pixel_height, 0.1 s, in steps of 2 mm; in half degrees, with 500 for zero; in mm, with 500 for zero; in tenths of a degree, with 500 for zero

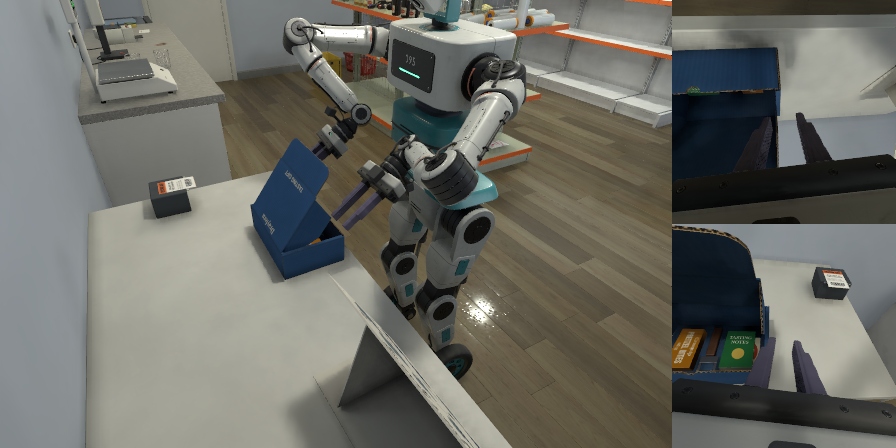R -128 601 1126, -77 59 -26, -31 2 95, 28. L 7 602 865, -72 54 -44, 55 5 -83, 40. Base. Camera 1522, -1 58 81, 100 1 0

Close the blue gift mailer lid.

R289166465506500487500 L346223462499494494501 B500500500
